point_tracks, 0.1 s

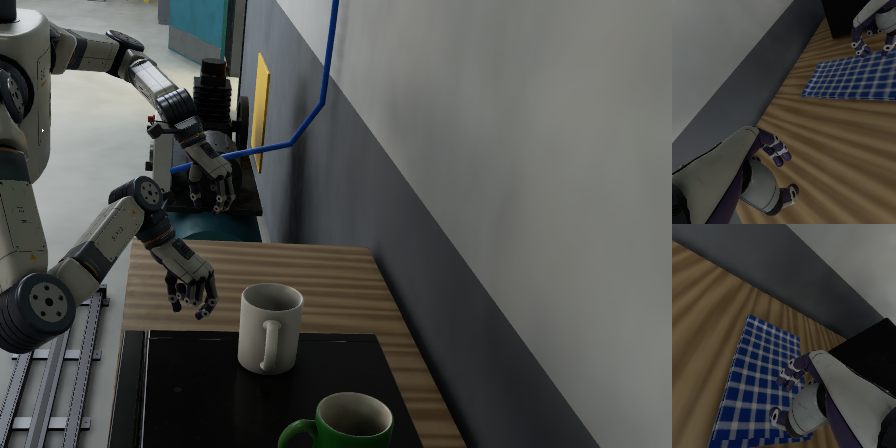R -267 153 1517, -12 92 37, 97 19 -16, 30, tips 15 24 124, 23 69 126, 6 69 125, -10 40 66, -22 39 59. L -279 -39 1814, -12 92 38, -91 -26 34, 32, tips 15 -23 124, 24 -70 125, 6 -70 125, -10 -40 66, -22 -39 59. Base. Camera 860, 12 -92 -38
0: (192.2, 247.0, 1.472)
1: (175.5, 303.9, 1.521)
2: (201.4, 309.6, 1.513)
3: (0.015, 0.024, 0.124)
4: (0.023, 0.069, 0.126)
5: (0.006, 0.069, 0.125)
6: (-0.010, 0.040, 0.066)
7: (-0.022, 0.039, 0.059)
10: (210.7, 152.7, 1.769)
11: (197.1, 202.0, 1.823)
12: (217.5, 208.0, 1.806)
13: (0.015, -0.023, 0.124)
14: (0.024, -0.070, 0.125)
15: (0.006, -0.070, 0.125)
16: (-0.010, -0.040, 0.066)
17: (-0.022, -0.039, 0.059)
base: (0.000, 0.000, 0.000)

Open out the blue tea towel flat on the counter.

0: (184.8, 257.9, 1.507)
1: (168.8, 313.0, 1.557)
2: (193.9, 319.0, 1.548)
4: (0.023, 0.070, 0.126)
6: (-0.010, 0.040, 0.065)
7: (-0.021, 0.039, 0.059)
10: (205.7, 159.4, 1.783)
11: (192.8, 207.9, 1.839)
12: (212.1, 214.3, 1.818)
14: (0.024, -0.069, 0.125)
15: (0.006, -0.069, 0.125)
17: (-0.021, -0.039, 0.060)
